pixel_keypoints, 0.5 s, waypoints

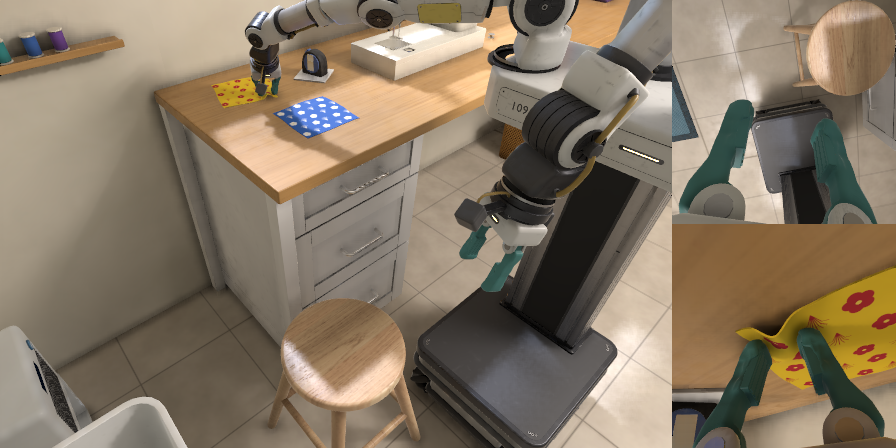R -185 -363 1170, -9 41 91, -97 17 -17, 20. L 188 53 560, -24 77 59, -26 -63 73, 43. Camera 1332, -1 -75 -66

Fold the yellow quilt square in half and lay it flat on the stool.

R427249501434299499425300502 L690446500
